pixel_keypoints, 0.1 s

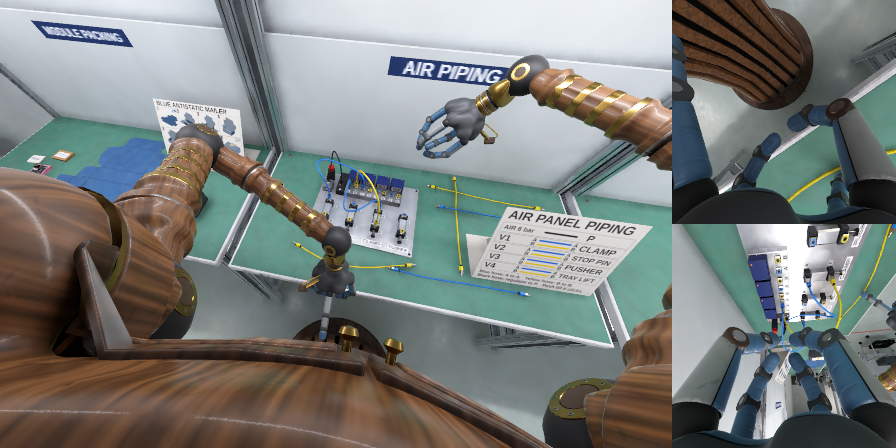R 298 -261 760, -52 30 80, -79 19 -59, 27, tips 0 -24 179, 23 0 179, 0 23 179, -23 0 179. L -16 251 802, -6 72 69, -98 -16 9, 20, tips 0 20 163, 146 0 157, 0 -19 163, -143 0 161. Base. Camera 870, 0 -50 -86

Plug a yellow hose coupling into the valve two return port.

R622347500593382504583382496i501500500m499500501r500500500 L496570487488598488502600490t500500500m500500500r495500495 B500500500
